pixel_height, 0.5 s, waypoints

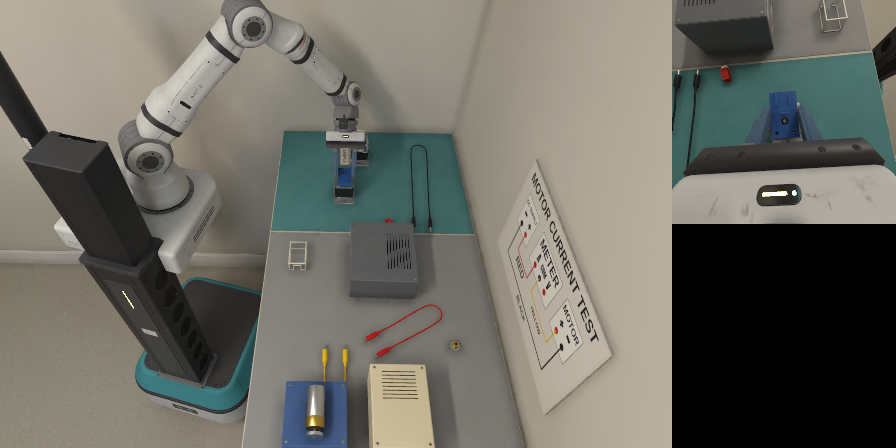R 38 950 985, 0 80 -60, -100 0 1, 39. Base. Camera 1045, 1 77 64, 100 -1 0

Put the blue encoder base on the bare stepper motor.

R344173088500500501461 B500500500
